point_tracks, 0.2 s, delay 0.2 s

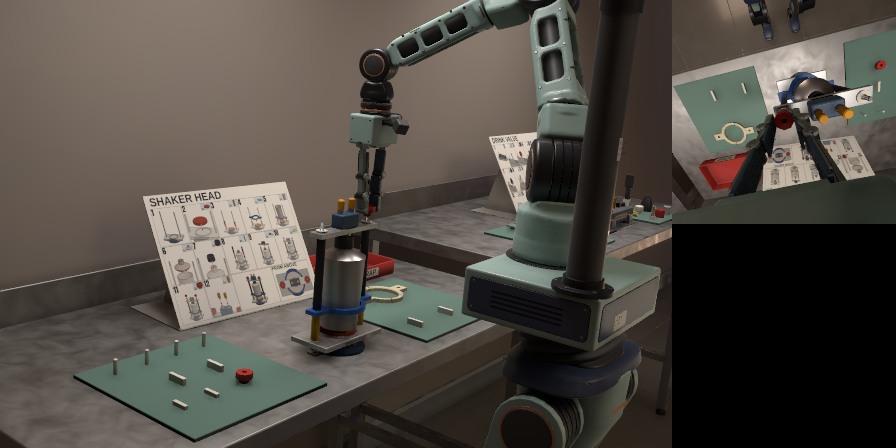R 68 -46 1710, -7 97 22, -61 13 -78, 30. Base. Camera 619, 7 -97 -22
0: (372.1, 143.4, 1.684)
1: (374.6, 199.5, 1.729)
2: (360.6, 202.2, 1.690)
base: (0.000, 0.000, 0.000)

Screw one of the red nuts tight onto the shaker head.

0: (371.7, 147.2, 1.685)
1: (373.7, 203.3, 1.729)
2: (361.1, 205.8, 1.694)
